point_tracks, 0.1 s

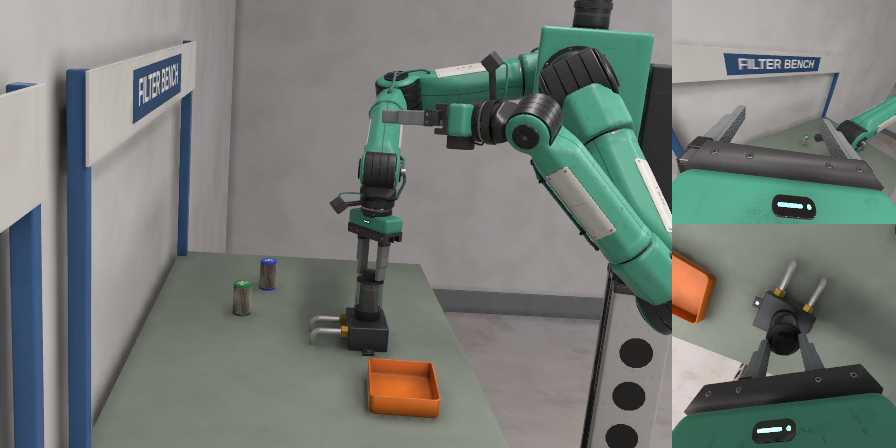R 71 96 1686, -7 97 24, -65 -23 72, 43. L 114 -171 1336, -86 -11 50, 50 -8 86, 110. Camera 1468, 7 -97 -24
0: (375.2, 212.8, 1.657)
1: (380.8, 274.4, 1.663)
2: (359.8, 266.0, 1.709)
10: (476.6, 120.1, 1.276)
11: (422.6, 117.8, 1.392)
12: (387.7, 115.6, 1.280)

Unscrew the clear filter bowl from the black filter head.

0: (375.9, 212.3, 1.658)
1: (377.4, 274.4, 1.659)
2: (364.6, 265.0, 1.715)
10: (476.8, 120.1, 1.276)
11: (422.8, 117.8, 1.392)
12: (388.0, 115.4, 1.280)
